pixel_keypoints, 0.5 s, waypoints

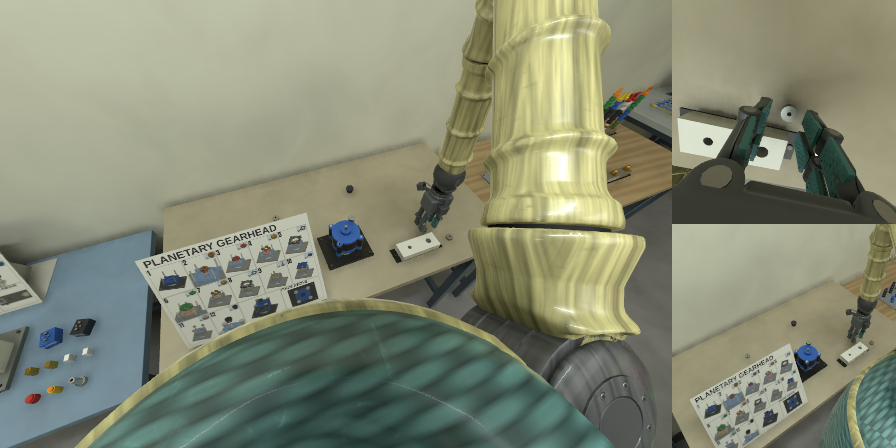R 329 -7 915, 0 60 80, 95 -24 19, 40. Base. Head -21 53. Camera 791, 0 -60 -80

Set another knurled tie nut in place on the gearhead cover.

R600463504582500503597494504 B500500500
